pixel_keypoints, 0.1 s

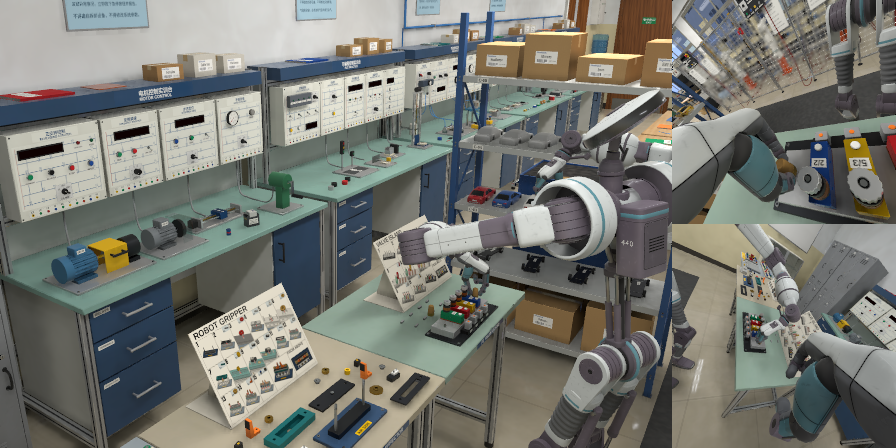R 883 -111 2634, 0 94 34, -93 12 -34, 22, tips 24 29 133, 25 88 135, 9 54 92. L 558 268 2513, 1 94 34, -100 -2 8, 7, tips 23 -38 153, 24 -76 155, 9 -55 86. Base. Camera 1169, 0 -94 -34

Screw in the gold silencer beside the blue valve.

R711418500713458501703460499t500500500i500500500m500499500 L640557500636598500639599500t497485497i503515497m500500501 B500500500
